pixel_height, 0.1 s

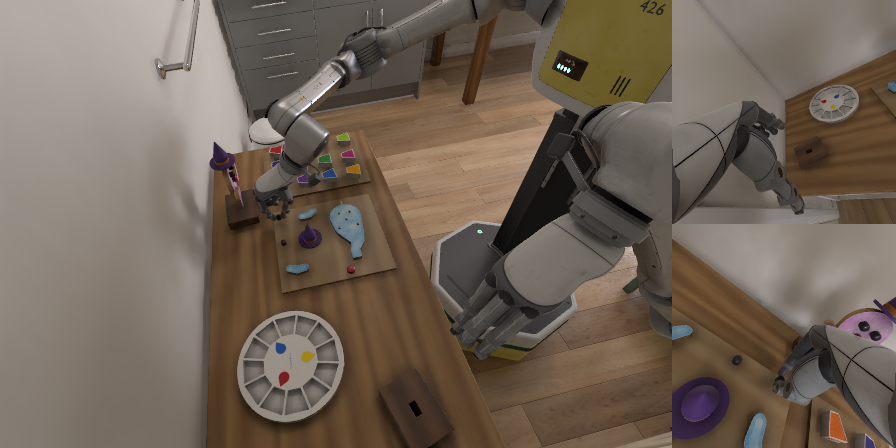R -192 651 573, 0 100 0, -98 0 -20, 1, tips 17 39 134, 17 64 136, 7 48 72, -11 45 63. L 181 413 192, 0 100 0, 85 0 52, 104, tips 9 10 133, 25 -112 135, 6 -113 135, -11 -113 131. Camera 689, -5 77 63, 100 7 0

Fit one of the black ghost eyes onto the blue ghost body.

R281208058500495500499t500504499i501496499m500500499r500500499 L499306277500500500500
